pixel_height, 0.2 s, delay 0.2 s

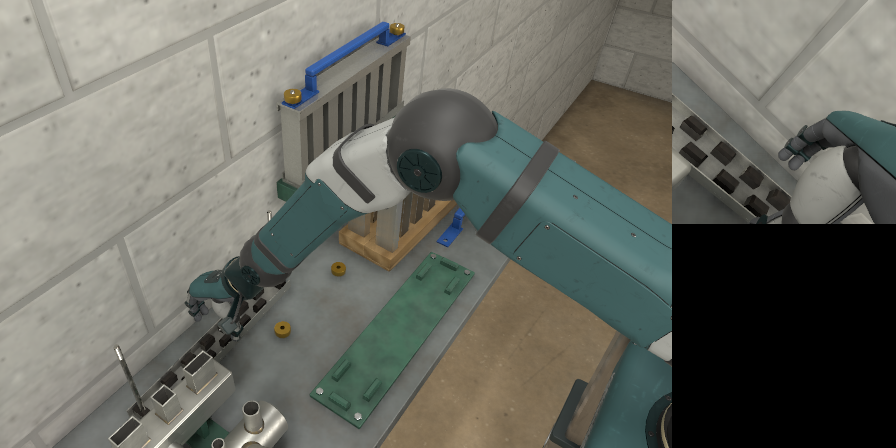R -195 773 602, 0 100 0, -83 0 55, 65, tips 15 9 125, 21 89 126, 4 89 126. Base. Camera 844, 0 67 74, 100 0 0

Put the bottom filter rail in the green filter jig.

R217325062501500501494t500500499i500496500m500496500 B500500500
